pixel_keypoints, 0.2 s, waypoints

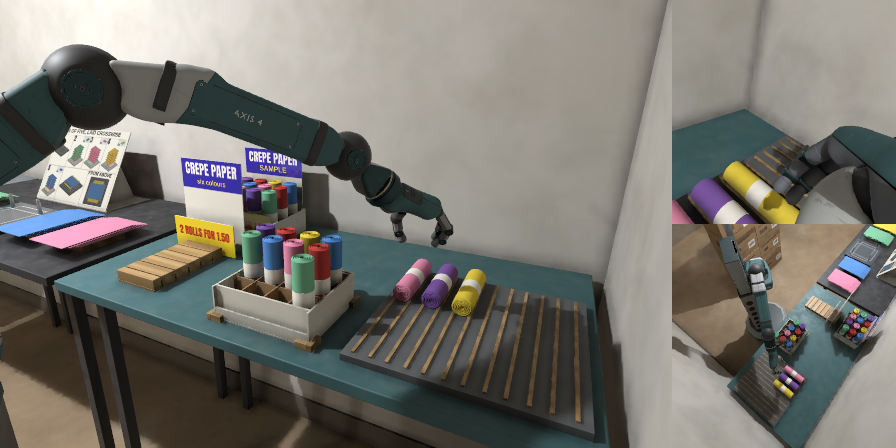R 157 24 807, 12 68 72, 99 0 -17, 45, tips 15 17 125, 21 77 125, 4 77 125. Base. Camera 432, 0 -95 -32

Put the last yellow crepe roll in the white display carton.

R598466482580525497616530488t500500500i501499500m500500500 B500500500
